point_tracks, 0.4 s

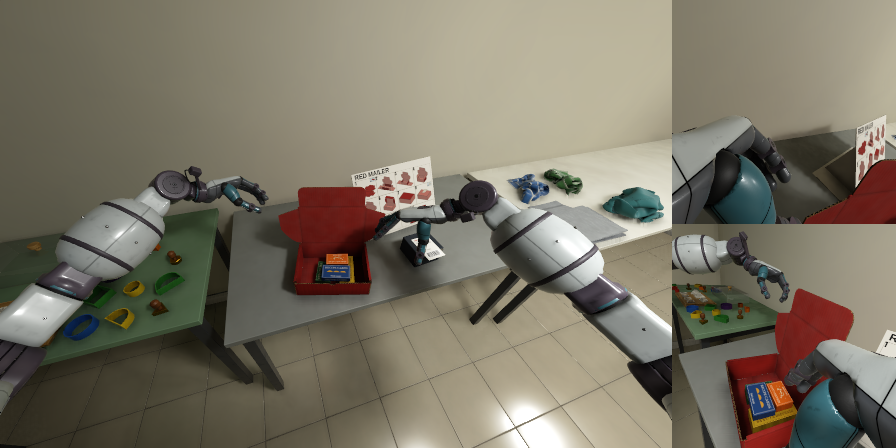R 189 70 690, -33 85 41, -78 -49 39, 119, tips 21 -13 152, 30 128 154, 6 130 154. L -265 -72 773, 77 51 39, -4 64 -76, 42, tips 21 -27 153, 30 -90 155, 6 -89 154. Base. Head 0 42. Camera 1518, 0 -74 -67
0: (415.2, 211.8, 0.640)
1: (417.2, 258.2, 0.663)
2: (377.3, 234.1, 0.717)
3: (0.021, -0.013, 0.152)
4: (0.030, 0.128, 0.154)
5: (0.006, 0.130, 0.154)
10: (224.9, 182.2, 0.726)
11: (255.5, 207.6, 0.749)
12: (260.9, 197.2, 0.797)
13: (0.021, -0.027, 0.153)
14: (0.030, -0.090, 0.155)
15: (0.006, -0.089, 0.154)
base: (0.000, 0.000, 0.000)
head: (-0.002, 0.735)

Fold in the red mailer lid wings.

0: (415.2, 211.7, 0.640)
1: (417.3, 258.1, 0.663)
2: (377.3, 233.9, 0.717)
4: (0.030, 0.130, 0.154)
5: (0.006, 0.131, 0.154)
10: (223.6, 186.9, 0.738)
11: (255.2, 209.8, 0.757)
12: (260.0, 200.1, 0.806)
14: (0.030, -0.089, 0.155)
